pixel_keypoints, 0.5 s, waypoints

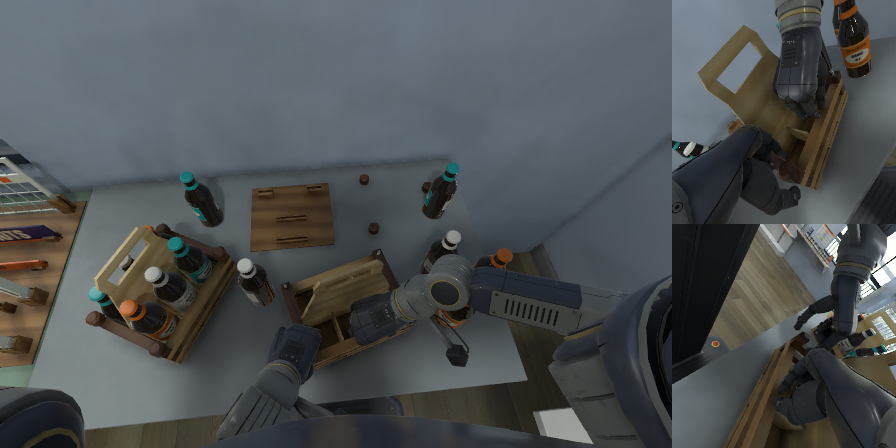R 66 222 665, -4 41 91, -93 31 -18, 0, tips 15 37 124, 16 55 125, 6 44 74, -9 40 66, -21 39 59. L -52 252 622, 0 50 87, -26 84 -48, 28, tips 15 -17 124, 15 -76 126, 6 -44 74, -10 -40 66, -21 -39 59. Base. Head -6 60. Camera 774, 0 -50 -87

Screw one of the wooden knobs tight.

R541651513539658512526666510t502495502i498514503m500500500r500500500l500500500 L466679501469711505475682496t500493500i500510499m500500500r500500500l500500500 B500500500 E500500
